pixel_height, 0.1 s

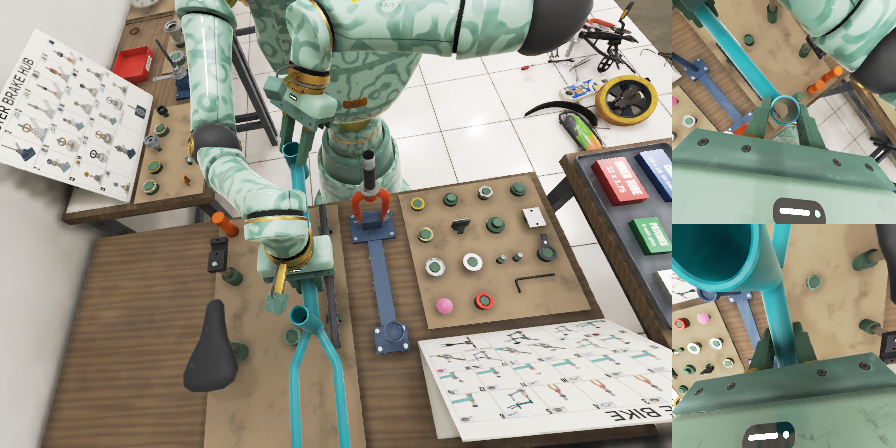R -116 538 139, 1 99 -17, -99 0 -10, 26. L -138 450 370, -36 85 -38, -72 0 69, 36. Base. Camera 787, -11 90 43, 99 13 0

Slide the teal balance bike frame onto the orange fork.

R325277293500500499490 L307136376499501500465 B500500500
